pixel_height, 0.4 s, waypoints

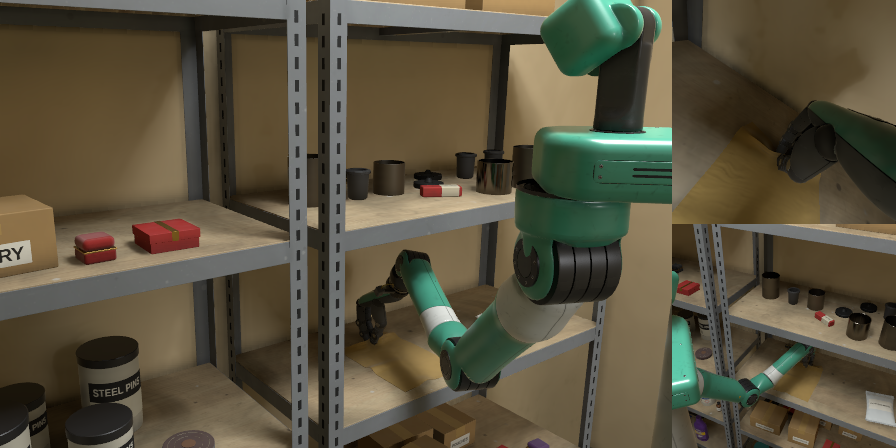R 102 699 1582, 0 100 1, -59 -1 81, 0, tips 22 51 150, 30 69 153, 6 67 151. Camera 723, 0 24 97, 100 -1 0

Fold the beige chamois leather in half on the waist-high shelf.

R373327055t502518493i500488495m500498499
